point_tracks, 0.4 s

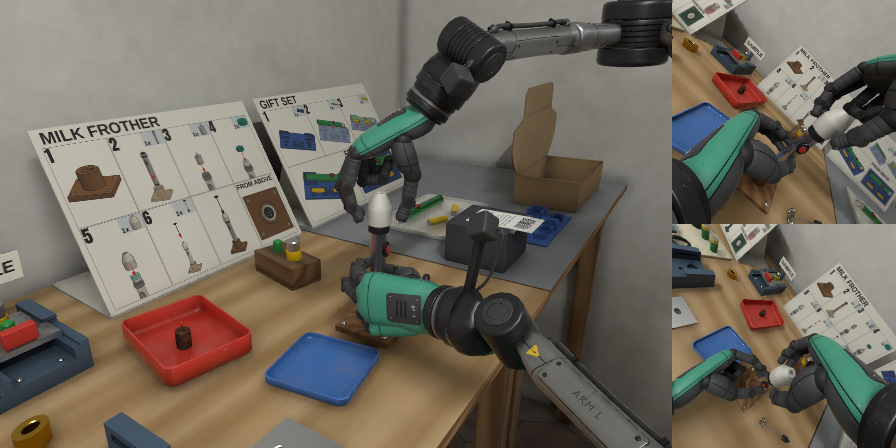R 57 -17 665, 3 94 34, -99 -3 17, 40, tips 15 19 124, 24 74 125, 6 74 125, -10 40 66, -22 39 60. L 54 63 688, -6 -17 98, 100 -4 5, 17, tips 14 -29 124, 25 -60 126, 6 -61 125, -10 -43 56, -22 -41 51. Base. Camera 383, -2 -94 -34
0: (378.9, 116.2, 0.625)
1: (402.2, 210.7, 0.660)
2: (355.9, 209.5, 0.671)
3: (0.015, 0.019, 0.124)
4: (0.024, 0.074, 0.125)
5: (0.006, 0.074, 0.125)
6: (-0.010, 0.040, 0.066)
7: (-0.022, 0.039, 0.060)
10: (390.4, 297.7, 0.570)
11: (389.4, 269.2, 0.689)
12: (361.9, 270.5, 0.687)
13: (0.014, -0.029, 0.124)
14: (0.025, -0.060, 0.126)
15: (0.006, -0.061, 0.125)
16: (-0.010, -0.043, 0.056)
17: (-0.022, -0.041, 0.051)
base: (0.000, 0.000, 0.000)

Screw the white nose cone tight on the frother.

0: (379.2, 115.6, 0.626)
1: (396.5, 205.2, 0.682)
2: (359.8, 213.9, 0.651)
5: (0.006, 0.075, 0.125)
7: (-0.021, 0.039, 0.060)
10: (390.2, 297.7, 0.570)
11: (383.4, 269.4, 0.689)
12: (367.5, 270.2, 0.688)
13: (0.016, -0.047, 0.119)
14: (0.022, -0.049, 0.122)
15: (0.006, -0.054, 0.122)
16: (-0.011, -0.043, 0.056)
17: (-0.021, -0.041, 0.051)
